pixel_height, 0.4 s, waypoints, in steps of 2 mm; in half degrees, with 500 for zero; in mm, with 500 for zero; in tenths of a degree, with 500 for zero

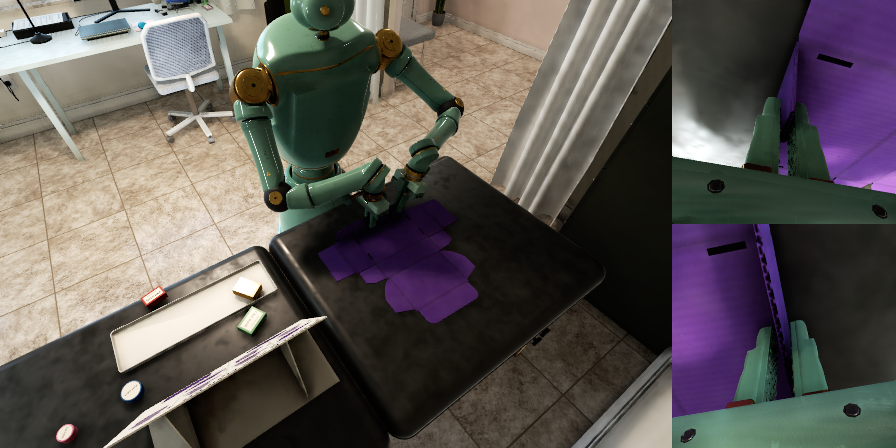R 99 879 800, 0 100 0, -55 0 84, 12. L 192 867 855, -31 93 -21, 55 0 -84, 8. Base. Camera 1578, -1 74 67, 100 2 0

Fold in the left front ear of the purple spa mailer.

R369214377500500500500 L396207353501500500497 B500500500
